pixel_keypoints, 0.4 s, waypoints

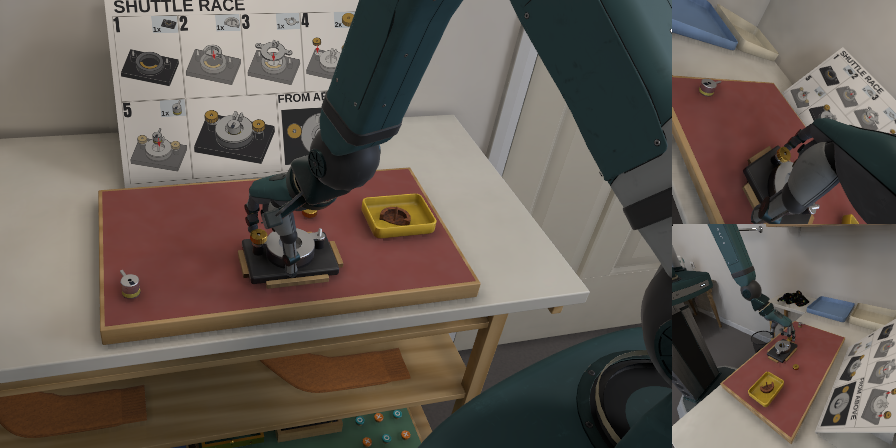R -87 29 943, -9 78 62, -57 -55 61, 58, tips 15 -3 125, 16 96 125, 7 43 74. Base. Camera 689, 9 -78 -62

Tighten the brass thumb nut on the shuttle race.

R438414507448546508421501505t500499500i499499500m500500500 B500500500
